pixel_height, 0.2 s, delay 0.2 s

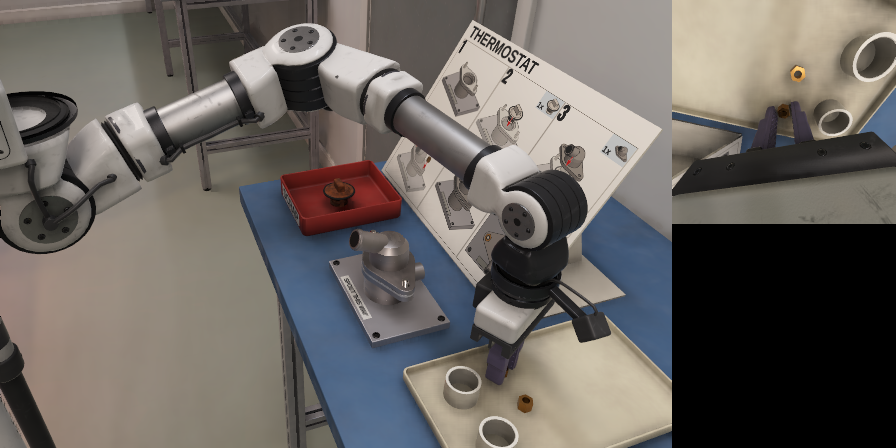R 200 549 477, 0 100 0, -66 0 -76, 21. Camera 568, 0 58 81, 100 0 0

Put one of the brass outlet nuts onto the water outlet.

R501364019500500500479
